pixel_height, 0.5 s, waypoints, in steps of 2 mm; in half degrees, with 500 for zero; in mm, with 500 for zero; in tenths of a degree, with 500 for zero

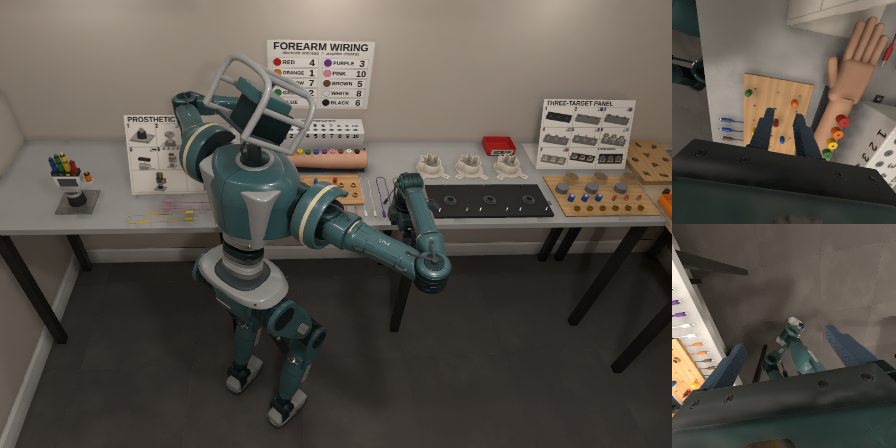R 266 1098 1065, 0 100 0, 15 0 -99, 110. L -160 1141 1504, 0 100 0, -4 0 100, 28. Base. Camera 2120, 4 71 71, 100 -6 0

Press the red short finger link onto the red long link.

R398234511 L301172445500500499500 B500500500
